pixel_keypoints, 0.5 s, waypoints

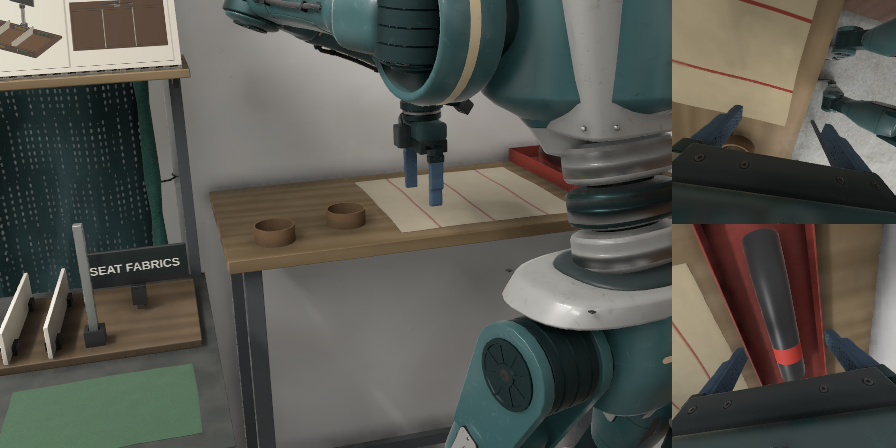R 491 -174 1500, 19 92 34, 95 -25 16, 109. L 147 -59 1248, 6 95 32, 23 30 -93, 110. Base. Camera 427, -4 -94 -33

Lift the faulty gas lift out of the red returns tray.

R734285500717381502760364499 L584342500599462500573433500 B500500500
